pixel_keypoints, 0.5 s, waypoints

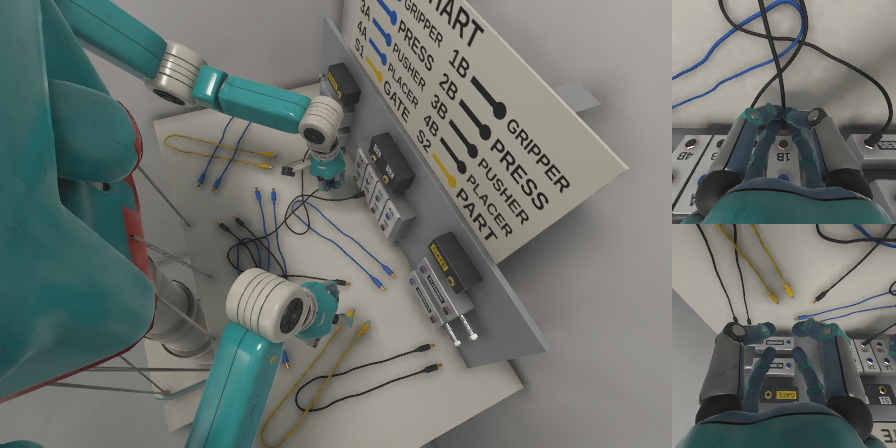R -11 154 584, 32 29 90, 31 -93 19, 30, tips 0 -22 123, 22 0 123, 0 21 123, -22 0 123. L -16 -100 823, 5 42 91, -93 -30 19, 6, tips 0 7 122, 9 0 123, 0 -13 125, -12 0 125. Base. Camera 764, 9 -47 -88

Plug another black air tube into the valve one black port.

R464625500488655499497609501t500500499i501500500m500501500r499500500 L488392501489435500496438502t500486491i477500483m500527481r528500480 B500500500
